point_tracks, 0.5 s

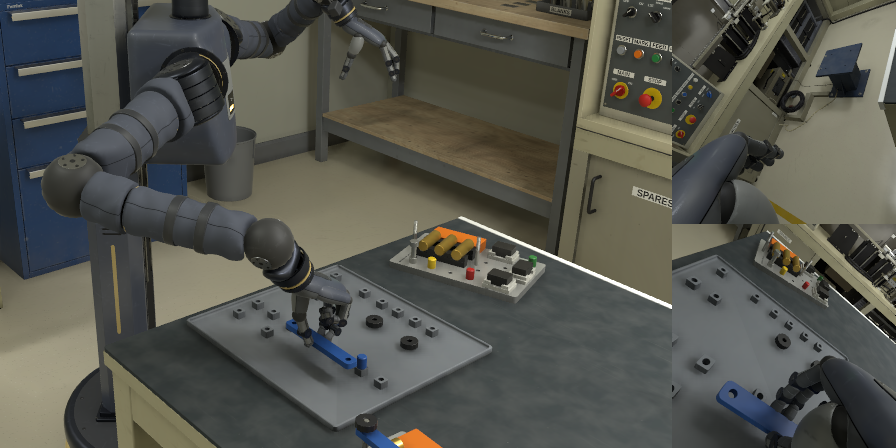R -30 176 1448, -3 91 41, 77 -24 59, 16, tips 15 31 124, 24 62 125, 6 62 125, -10 40 61, -21 39 55. L 76 -346 2133, -3 91 41, -100 -2 -4, 96, tips 15 12 123, 21 -106 124, 4 -106 125, -12 -107 122, -28 -104 102. Base. Camera 802, 3 -91 -41
0: (317.9, 266.5, 1.399)
1: (307.1, 337.7, 1.437)
2: (325.2, 330.7, 1.459)
3: (0.015, 0.031, 0.124)
4: (0.024, 0.062, 0.125)
5: (0.006, 0.062, 0.125)
6: (-0.010, 0.040, 0.061)
7: (-0.021, 0.039, 0.055)
10: (370.0, 23.0, 2.084)
11: (342.7, 74.0, 2.131)
12: (392.3, 75.2, 2.135)
13: (0.015, 0.012, 0.123)
14: (0.021, -0.106, 0.124)
15: (0.004, -0.106, 0.125)
16: (-0.012, -0.107, 0.122)
17: (-0.028, -0.104, 0.102)
base: (0.000, 0.000, 0.000)

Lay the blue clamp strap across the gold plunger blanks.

0: (359.4, 215.5, 1.475)
1: (351.8, 283.4, 1.517)
2: (360.9, 279.6, 1.531)
3: (0.018, 0.055, 0.115)
4: (0.022, 0.049, 0.121)
5: (0.005, 0.052, 0.121)
6: (-0.010, 0.041, 0.057)
7: (-0.021, 0.041, 0.052)
10: (370.1, 23.1, 2.085)
11: (342.8, 74.0, 2.131)
12: (392.4, 75.3, 2.135)
